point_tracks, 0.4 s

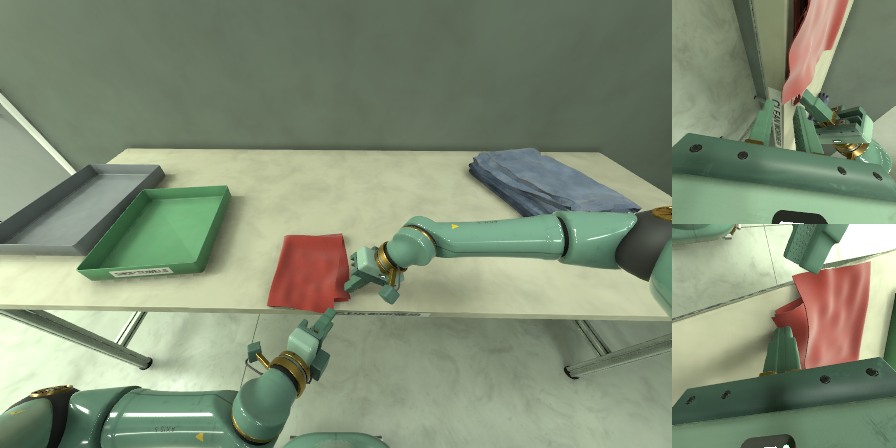R 34 151 541, -57 57 59, -82 -40 -41, 0. L -16 209 488, 45 -29 84, 20 -89 -41, 26. Base. Head 0 46. Camera 1308, 0 -70 -72
0: (384.1, 262.0, 0.470)
1: (352.5, 286.6, 0.545)
2: (345.9, 284.3, 0.537)
10: (294.2, 364.3, 0.387)
11: (329.6, 311.4, 0.479)
12: (325.7, 326.4, 0.498)
base: (0.000, 0.000, 0.000)
head: (0.000, 0.798)

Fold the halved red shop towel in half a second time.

0: (383.3, 262.8, 0.472)
1: (351.8, 287.3, 0.546)
2: (345.3, 284.9, 0.538)
10: (298.5, 356.5, 0.397)
11: (332.5, 305.7, 0.488)
12: (328.7, 320.5, 0.507)
head: (0.000, 0.799)
